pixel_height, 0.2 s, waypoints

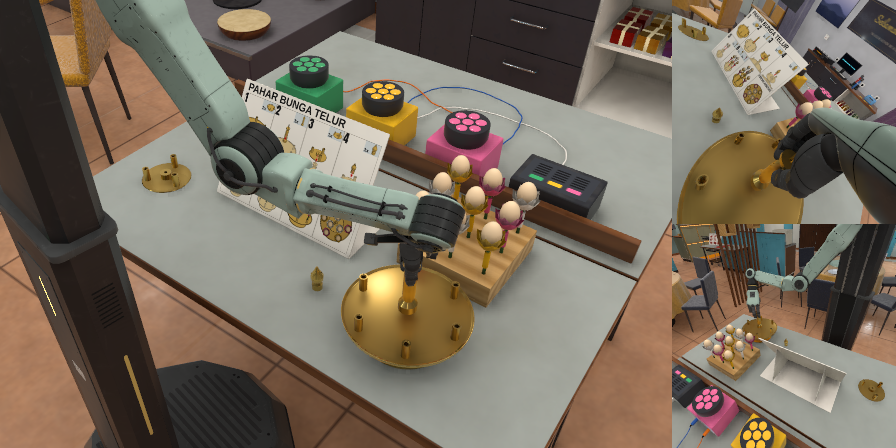R 139 871 866, -2 100 1, 11 0 99, 15, tips 19 37 149, 30 71 150, 7 72 149, -14 52 67. Base. Camera 1060, 0 66 75, 100 0 0

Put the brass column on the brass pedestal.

R410271185500500500485t503526491i498485494m500488495r500500500 B500500500
